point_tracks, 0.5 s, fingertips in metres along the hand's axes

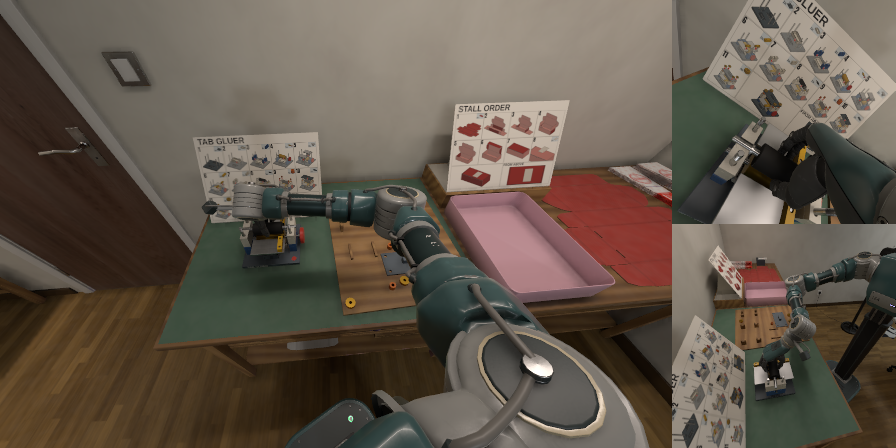R -215 11 704, -2 68 73, -8 -73 68, 31, tips 15 24 124, 23 70 125, 6 70 125, -11 43 56, -22 42 51. Base. Head -30 47. Camera 620, 0 -68 -73
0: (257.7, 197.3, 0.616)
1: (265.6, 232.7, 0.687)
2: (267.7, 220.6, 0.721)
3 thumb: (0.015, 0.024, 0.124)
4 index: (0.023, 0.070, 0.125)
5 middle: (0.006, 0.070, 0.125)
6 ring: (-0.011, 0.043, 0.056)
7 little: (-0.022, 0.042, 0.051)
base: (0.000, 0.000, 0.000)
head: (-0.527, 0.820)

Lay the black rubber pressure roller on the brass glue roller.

0: (258.2, 198.4, 0.619)
1: (266.0, 233.7, 0.689)
2: (268.2, 221.3, 0.724)
3 thumb: (0.015, 0.023, 0.124)
4 index: (0.024, 0.071, 0.125)
5 middle: (0.006, 0.072, 0.125)
6 ring: (-0.010, 0.043, 0.056)
7 little: (-0.021, 0.041, 0.051)
